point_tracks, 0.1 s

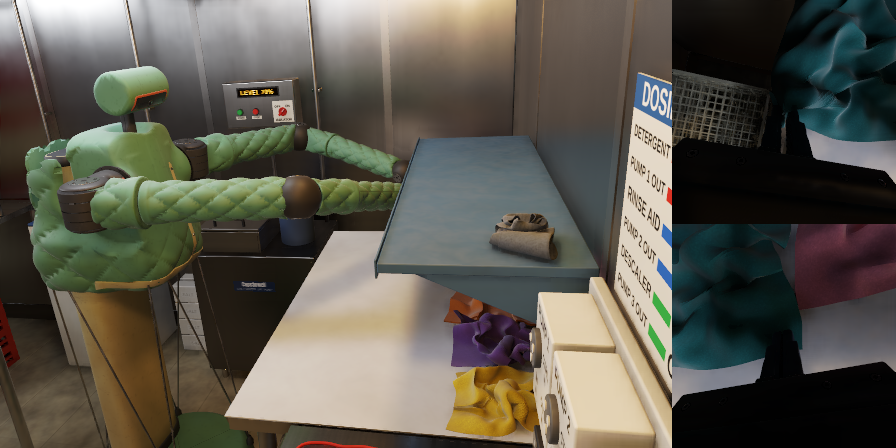R 333 77 1839, 52 81 27, -7 35 -93, 1. L 359 -19 2023, 55 82 19, -21 35 -91, 8. Base. Camera 1646, -8 -94 -34
0: (417.1, 216.9, 1.807)
1: (433.9, 244.8, 1.849)
2: (434.5, 247.3, 1.829)
10: (415.3, 191.1, 2.000)
11: (432.0, 219.3, 2.010)
12: (432.4, 216.7, 2.035)
base: (0.000, 0.000, 0.000)

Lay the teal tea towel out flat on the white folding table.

0: (417.9, 214.5, 1.807)
1: (433.4, 242.3, 1.855)
2: (434.5, 246.1, 1.824)
10: (415.4, 191.2, 2.000)
11: (432.1, 219.3, 2.011)
12: (432.5, 216.8, 2.035)
